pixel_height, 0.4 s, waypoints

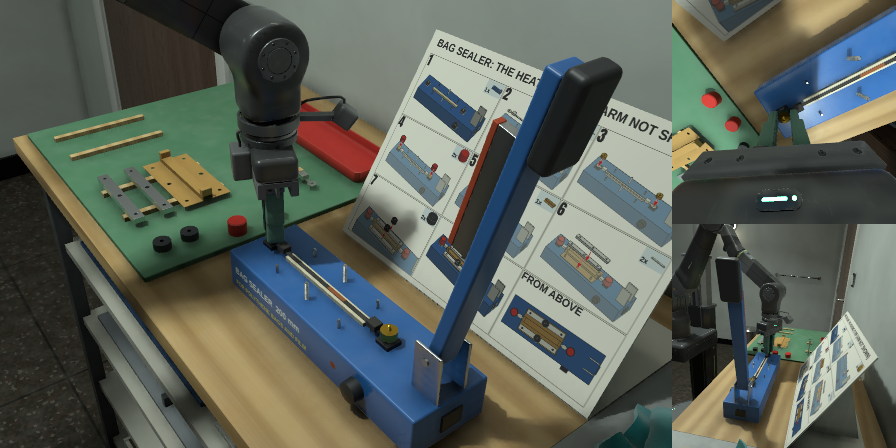R -73 489 728, 0 100 0, 22 0 -97, 17. Base. Camera 571, 0 55 83, 100 -1 0

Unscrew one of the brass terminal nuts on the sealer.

R273226082500500500511 B501501500
